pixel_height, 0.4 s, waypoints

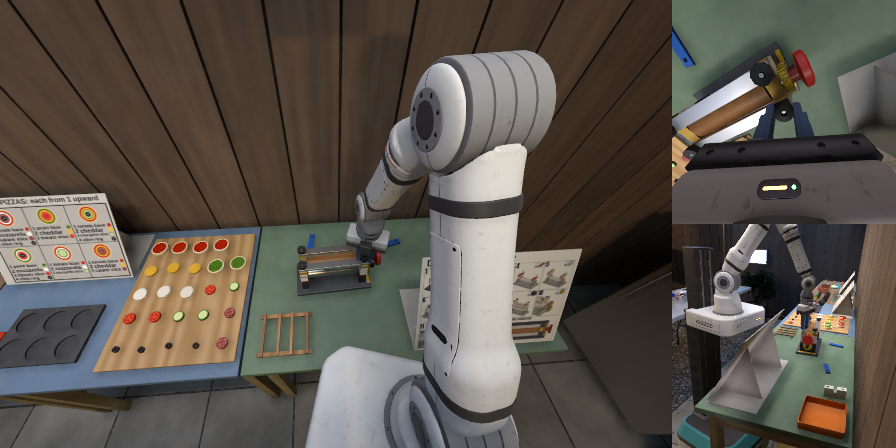R 87 657 427, 0 100 0, 96 0 -28, 25. Base. Camera 810, 0 76 65, 100 0 0

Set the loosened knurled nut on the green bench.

R364256156500483500475 B500500500
